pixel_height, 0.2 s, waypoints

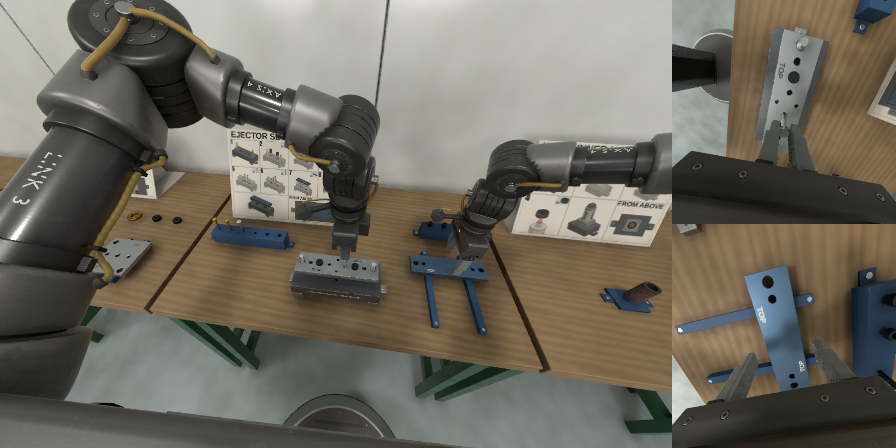R 323 506 361, 0 100 0, 14 0 99, 76. L 22 417 316, 0 100 0, 14 0 99, 13. Base. Camera 577, 0 72 70, 100 0 0

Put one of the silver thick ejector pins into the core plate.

R453257072 L344252154500500500499
